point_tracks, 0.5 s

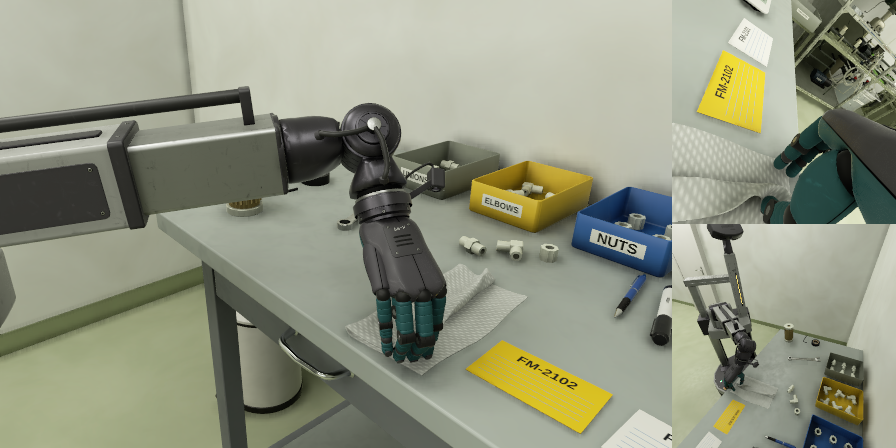R 87 127 608, 0 91 41, 34 39 -86, 30, tips 15 25 122, 21 69 123, 4 70 123, -13 70 120, -27 70 108. Camera 386, 0 -91 -41
0: (418.9, 240.2, 0.559)
1: (402.1, 323.6, 0.630)
2: (422.2, 348.4, 0.587)
3: (0.015, 0.025, 0.122)
4: (0.021, 0.069, 0.123)
5: (0.004, 0.070, 0.123)
6: (-0.013, 0.070, 0.120)
7: (-0.027, 0.070, 0.108)

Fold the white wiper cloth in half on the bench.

0: (420.0, 226.5, 0.555)
1: (402.9, 311.9, 0.625)
2: (423.4, 336.3, 0.582)
4: (0.021, 0.070, 0.123)
7: (-0.028, 0.072, 0.108)
